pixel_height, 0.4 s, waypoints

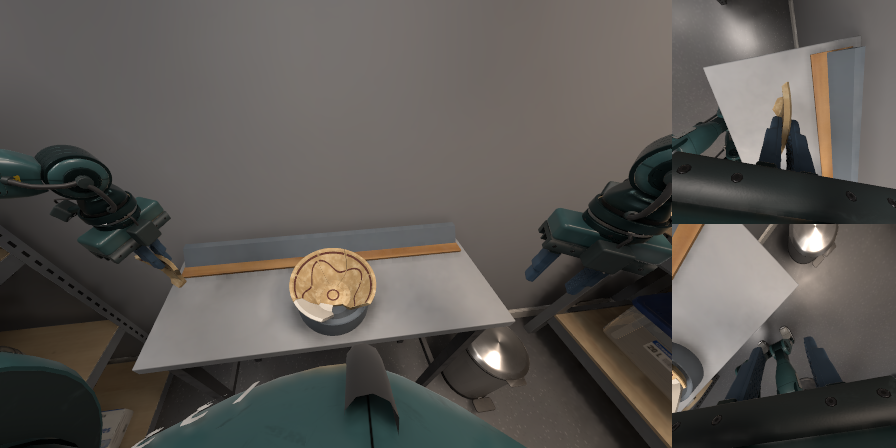R 364 321 217, 0 100 0, 90 0 -44, 47. L -359 361 291, 0 100 7, 29 -7 95, 7. Base. Head 6 42. Camera 532, 0 67 74, 100 0 0

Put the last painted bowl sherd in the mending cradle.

R552278211 L144277181492523500493 B500500500
